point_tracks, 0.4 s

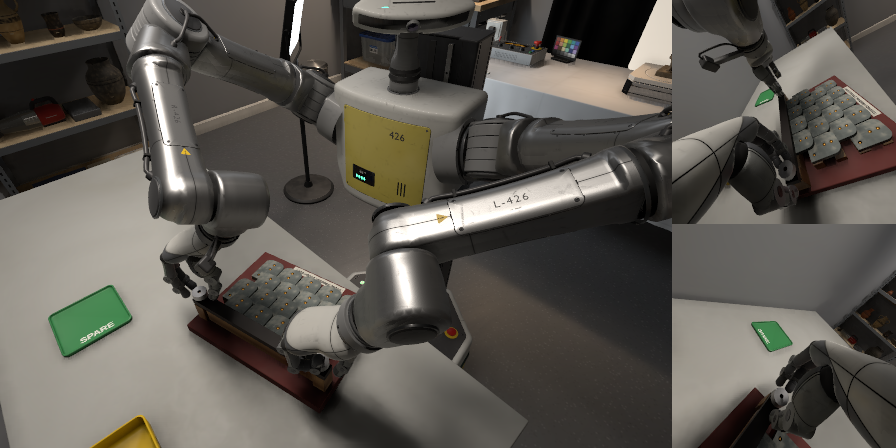R -236 115 663, 3 77 64, -95 -19 27, 33, tips 15 26 134, 26 75 136, 7 75 135, -11 44 71. L -19 201 553, 4 76 65, 95 18 -27, 32, tips 15 -27 134, 26 -75 135, 7 -75 135, -11 -43 71. Base. Camera 589, -4 -77 -64
0: (178.9, 237.9, 0.586)
1: (211.9, 292.9, 0.656)
2: (186.2, 285.9, 0.670)
3: (0.015, 0.026, 0.134)
4: (0.026, 0.075, 0.136)
5: (0.007, 0.075, 0.135)
6: (-0.011, 0.044, 0.071)
10: (316.0, 311.2, 0.475)
11: (339.1, 367.1, 0.546)
12: (305.2, 357.1, 0.560)
13: (0.015, -0.027, 0.134)
14: (0.026, -0.075, 0.135)
15: (0.007, -0.075, 0.135)
16: (-0.011, -0.043, 0.071)
base: (0.000, 0.000, 0.000)

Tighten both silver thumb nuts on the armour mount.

0: (178.7, 237.4, 0.586)
1: (214.1, 287.8, 0.664)
2: (183.7, 289.7, 0.663)
3: (0.014, 0.026, 0.134)
5: (0.006, 0.076, 0.135)
10: (317.2, 309.2, 0.475)
11: (339.7, 359.4, 0.553)
12: (303.5, 361.9, 0.551)
